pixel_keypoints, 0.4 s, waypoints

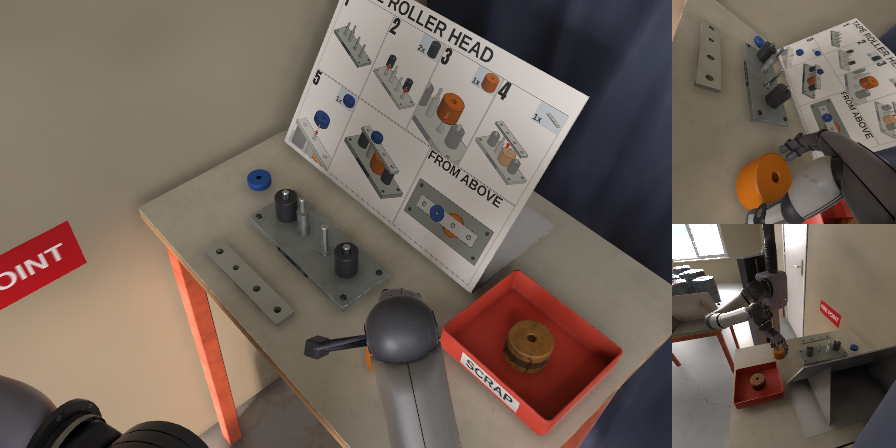R 65 146 812, 0 67 75, 16 -74 66, 69, tips 13 -2 105, 20 80 106, 5 80 105, -8 33 55. Base. Camera 747, 0 -67 -75

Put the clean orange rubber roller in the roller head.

R557596509546731507555634510t500499500i500500500m500501500r500500500 B500500500
